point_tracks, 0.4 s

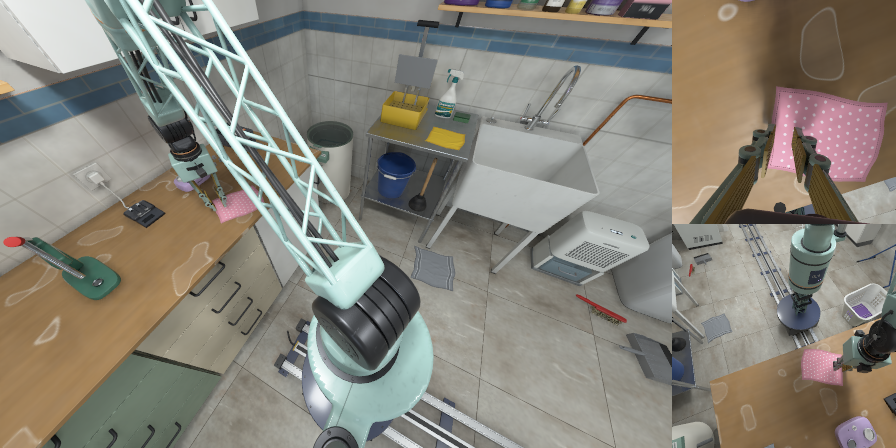R -501 -89 947, 0 63 78, 83 -43 34, 30. Camera 1582, 0 -63 -78
0: (203.4, 179.9, 0.853)
1: (210.5, 204.3, 0.938)
2: (222.4, 199.7, 0.955)

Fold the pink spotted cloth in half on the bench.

0: (204.1, 182.6, 0.859)
1: (211.0, 206.6, 0.944)
2: (222.9, 201.9, 0.961)
